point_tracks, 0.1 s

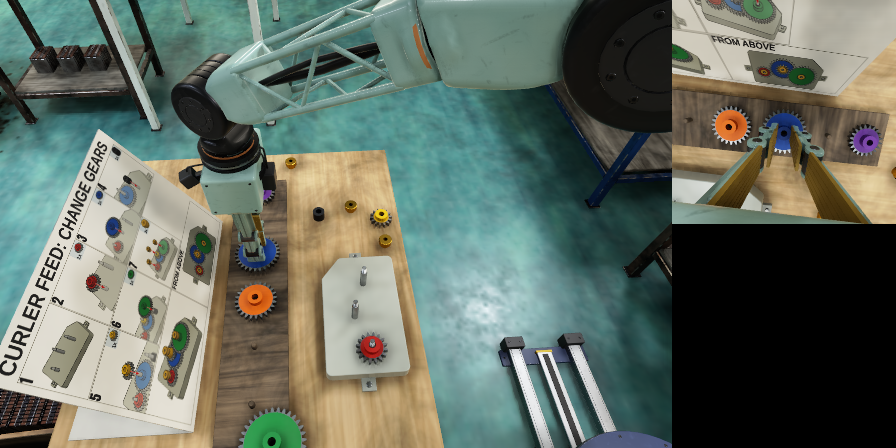R -157 41 825, 1 62 78, -6 -78 62, 24. Base. Camera 719, -1 -62 -78
0: (243.9, 203.8, 0.731)
1: (253.9, 253.5, 0.811)
2: (255.3, 235.0, 0.839)
base: (0.000, 0.000, 0.000)

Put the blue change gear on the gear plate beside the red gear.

0: (242.2, 197.7, 0.718)
1: (252.8, 246.8, 0.801)
2: (253.9, 231.9, 0.823)
